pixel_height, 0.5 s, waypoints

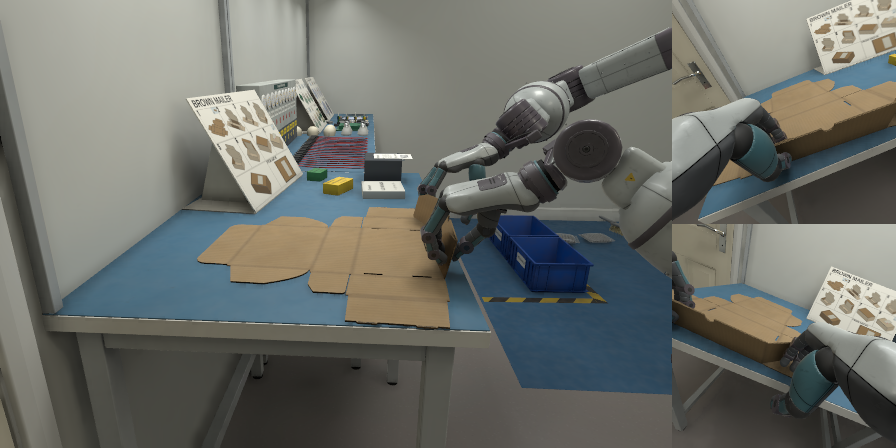R 249 304 965, -21 95 -23, -98 -19 8, 55, tips 21 20 153, 30 95 155, 6 96 154. L 192 293 711, -19 95 26, 98 21 -6, 2, tips 23 -52 150, 30 -74 153, 6 -73 153. Base. Camera 332, 0 32 95, 100 0 0

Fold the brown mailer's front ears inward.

R428215036500500500498t500501500i500500500m500499500 L450254033500500499498t501486494i500514495m500505498 B500500500
